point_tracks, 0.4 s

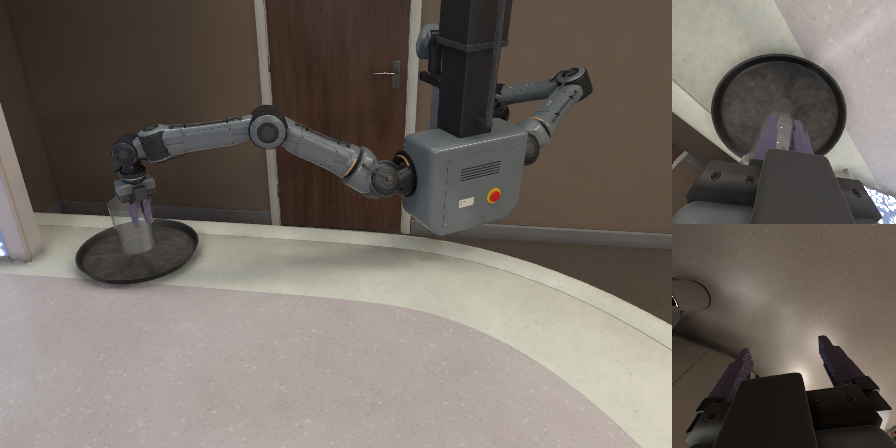R 613 -230 2259, 2 88 48, 90 -22 37, 94. L -536 -12 1579, -1 86 50, -81 29 -51, 22. Base. Camera 1809, -2 -88 -48
0: (494.4, 135.6, 2.201)
1: (479.1, 167.3, 2.237)
2: (502.3, 162.0, 2.280)
10: (132.9, 179.1, 1.518)
11: (132.7, 220.7, 1.568)
12: (147.7, 216.3, 1.589)
base: (0.000, 0.000, 0.000)

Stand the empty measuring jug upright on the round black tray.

0: (494.3, 135.6, 2.201)
1: (479.1, 167.3, 2.237)
2: (502.2, 162.0, 2.280)
10: (134.4, 187.1, 1.529)
11: (138.0, 226.9, 1.585)
12: (145.1, 224.8, 1.595)
